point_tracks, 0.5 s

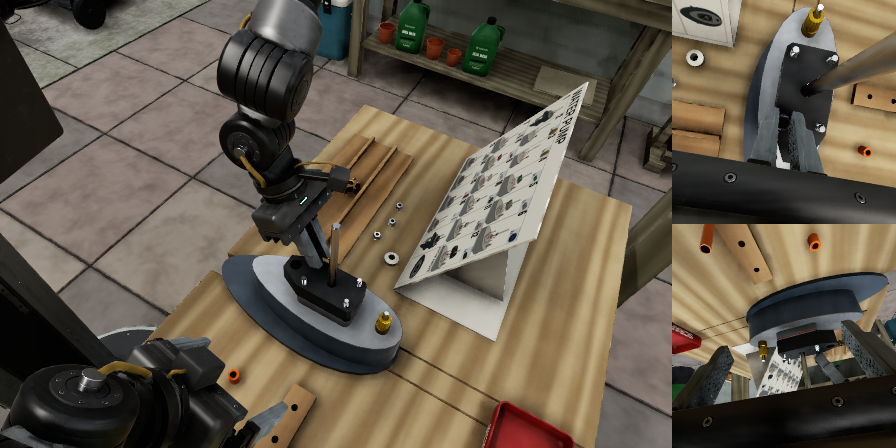R -112 173 467, 31 16 94, -80 -49 35, 110. L -28 47 631, 32 76 56, -53 64 -56, 12. Base. Camera 1468, 5 -63 -77
0: (158.6, 405.2, 0.354)
1: (278.6, 415.8, 0.444)
2: (194.9, 343.8, 0.489)
10: (285.6, 189.9, 0.564)
11: (310.7, 261.4, 0.622)
12: (322.5, 246.9, 0.640)
base: (0.000, 0.000, 0.000)

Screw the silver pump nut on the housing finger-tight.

0: (158.4, 406.0, 0.354)
1: (278.4, 416.5, 0.444)
2: (194.8, 344.4, 0.489)
10: (297.3, 182.0, 0.575)
11: (311.2, 256.7, 0.628)
12: (322.3, 250.8, 0.636)
